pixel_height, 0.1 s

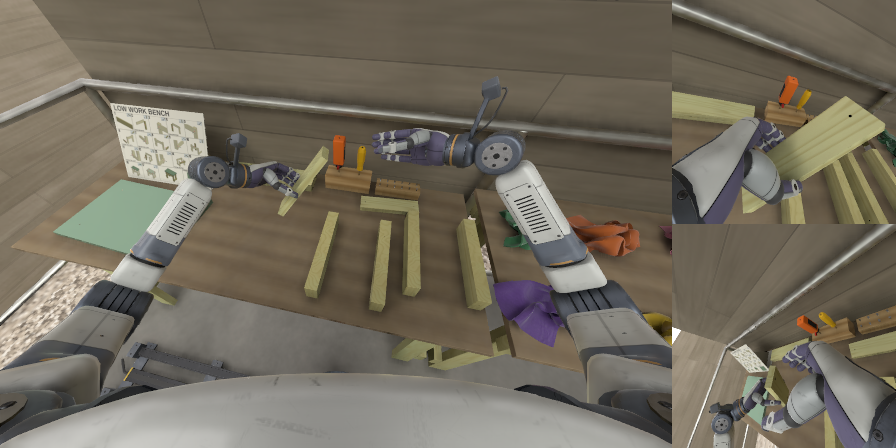R 99 283 448, -99 11 -1, 3 37 93, 85, tips 15 -3 125, 21 97 126, 4 97 125, -13 97 122, -27 96 106. L -115 445 484, 81 57 -13, -5 -16 -99, 57, tips 16 -11 125, 20 -83 125, 4 -83 125, -13 -83 121, -28 -77 109. Base. Head 0 52. Camera 684, 0 79 62, 100 0 0

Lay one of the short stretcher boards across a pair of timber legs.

R378143401500500500501t500500500i500500500m500501500r500500500l500502500 L300183264491493475485t502448481i500533492m501518496r501507499l500500500 B500500500 E499500
